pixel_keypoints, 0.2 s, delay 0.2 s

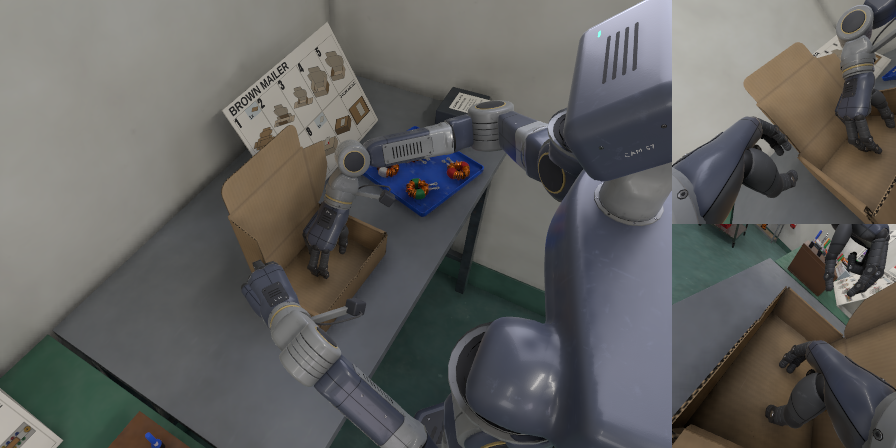R -8 81 1132, 6 66 75, -57 64 -52, 58, tips 16 9 124, 24 82 125, 6 82 125, -10 40 64, -21 40 58. L -118 119 947, -22 20 96, 43 90 -9, 30, tips 15 -24 124, 23 -69 125, 7 -69 125, -10 -40 66, -21 -39 59. Base. Camera 922, -6 -66 -75

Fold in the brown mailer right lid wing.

R493505510505542507487575511t500502500i500501501m500501501r500500500l500500499 L447589482449624480437583487t499499500m500500500r500500500l500500500 B500500500
